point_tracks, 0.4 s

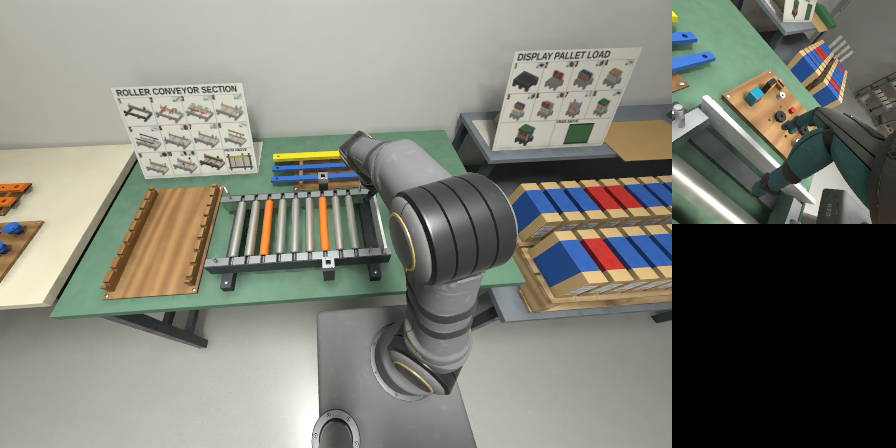R 123 -54 674, -14 55 82, 99 -1 17, 81, tips 13 -8 104, 20 84 106, 6 89 106. Base. Camera 1466, 0 -57 -82
0: (394.1, 171.8, 0.575)
1: (361.8, 203.2, 0.665)
2: (396.6, 203.4, 0.683)
3: (0.013, -0.008, 0.104)
4: (0.020, 0.084, 0.106)
5: (0.006, 0.089, 0.106)
base: (0.000, 0.000, 0.000)

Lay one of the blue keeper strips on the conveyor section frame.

0: (381.7, 149.9, 0.579)
1: (359.1, 188.2, 0.665)
2: (380.9, 183.0, 0.687)
3: (0.013, 0.013, 0.105)
4: (0.020, 0.073, 0.106)
5: (0.006, 0.070, 0.106)
